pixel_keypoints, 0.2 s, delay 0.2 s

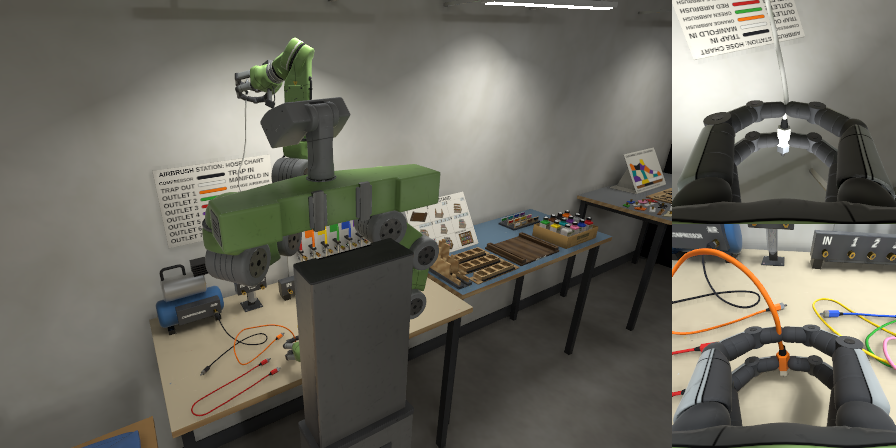R -140 420 1402, -42 9 90, 86 -27 43, 0, tips 19 -6 130, 18 4 129, -18 11 129, -18 -13 130. L -276 -397 1212, -70 14 70, -71 -5 -70, 0, tips 19 8 131, 18 -6 131, -18 -11 129, -18 11 129. Base. Camera 982, -3 -92 -39

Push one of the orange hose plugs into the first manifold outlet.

R472686500456679498463673502t500516488i500475481m500475482r500526481 L432281500t500482485i500527477m500525483r500475483 B500500500
